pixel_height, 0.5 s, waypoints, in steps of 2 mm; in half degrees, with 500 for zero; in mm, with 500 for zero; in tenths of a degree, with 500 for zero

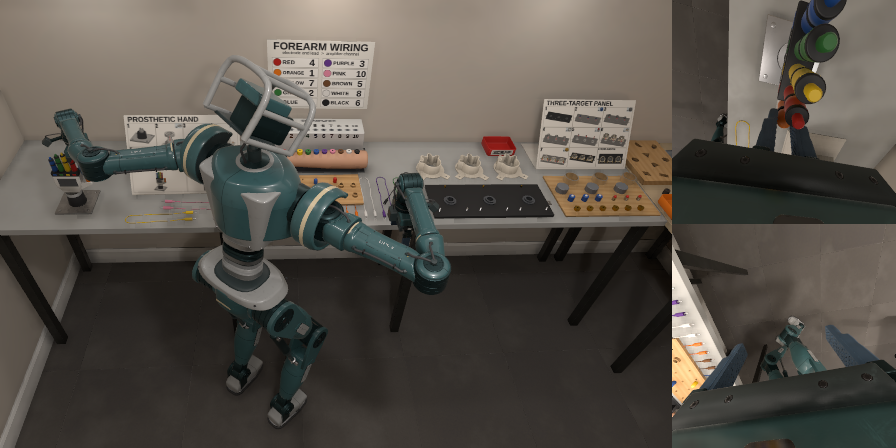R 265 1098 1065, 0 100 0, 15 0 -99, 110. L -821 1159 1382, 0 100 0, -8 0 100, 18. Base. Camera 2120, 4 71 71, 100 -6 0

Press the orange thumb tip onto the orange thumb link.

R398234511 L085170477500500500482 B500500500
